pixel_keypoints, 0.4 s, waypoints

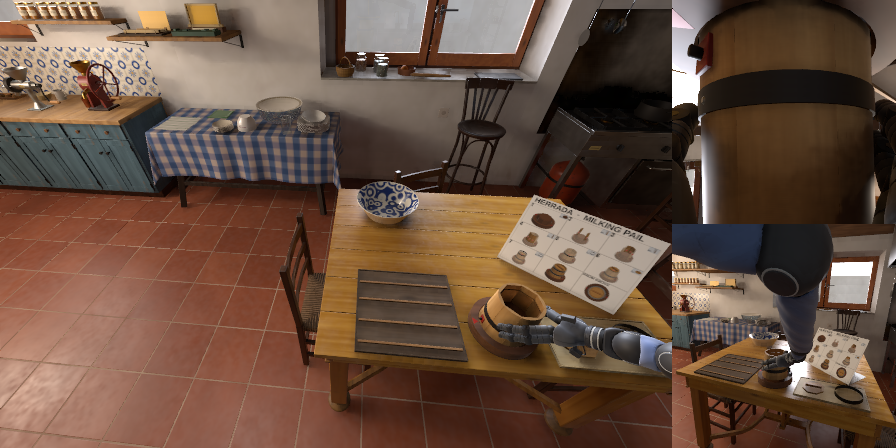R 601 308 911, -53 0 85, -80 34 -49, 151, tips 0 -86 178, 15 87 179, -15 87 179. Base. Camera 1736, -1 -75 -66

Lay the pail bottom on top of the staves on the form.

R726657496694619499668661493t500497500i500502500m500503500 B500500500
